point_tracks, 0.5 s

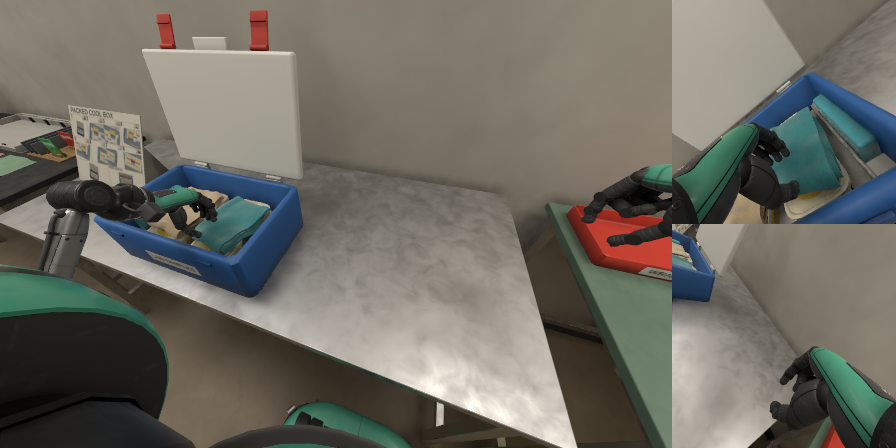R 411 5 341, -10 60 79, -26 -78 56, 14, tips 15 26 125, 15 68 126, 7 43 74, -10 40 66, -22 39 60. L -325 2 552, 8 61 79, -34 76 -56, 36, tips 15 -21 125, 21 -72 125, 4 -72 125, -13 -72 122, -27 -75 109. Base. Head 20 40. Camera 1344, -3 -71 -70
0: (719.3, 161.4, 0.246)
1: (615.5, 235.2, 0.332)
2: (594.2, 217.3, 0.351)
3: (0.015, 0.026, 0.125)
4: (0.015, 0.068, 0.126)
5: (0.007, 0.043, 0.074)
6: (-0.010, 0.040, 0.066)
7: (-0.022, 0.039, 0.060)
10: (171.1, 187.9, 0.457)
11: (195.3, 232.7, 0.536)
12: (210.4, 215.4, 0.567)
13: (0.015, -0.021, 0.125)
14: (0.021, -0.072, 0.125)
15: (0.004, -0.072, 0.125)
16: (-0.013, -0.072, 0.122)
17: (-0.027, -0.075, 0.109)
base: (0.000, 0.000, 0.000)
head: (0.351, 0.697)

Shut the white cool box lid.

0: (719.2, 161.4, 0.246)
1: (615.4, 235.1, 0.332)
2: (594.2, 217.2, 0.351)
4: (0.015, 0.067, 0.126)
6: (-0.010, 0.040, 0.065)
7: (-0.021, 0.039, 0.060)
10: (162.5, 171.4, 0.438)
11: (188.8, 220.6, 0.516)
12: (205.0, 203.2, 0.548)
16: (-0.013, -0.073, 0.122)
